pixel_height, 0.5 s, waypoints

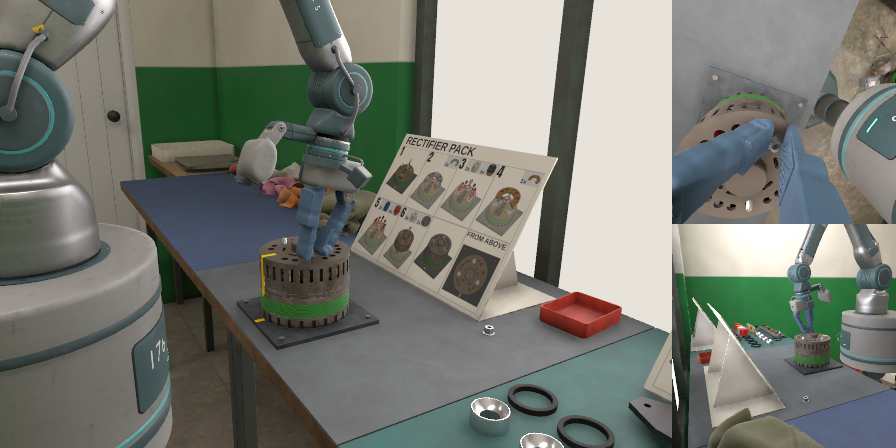R -44 264 781, -20 97 -13, -82 -23 -52, 13. Camera 399, 0 27 96, 100 0 0

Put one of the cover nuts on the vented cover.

R304249135500544500495
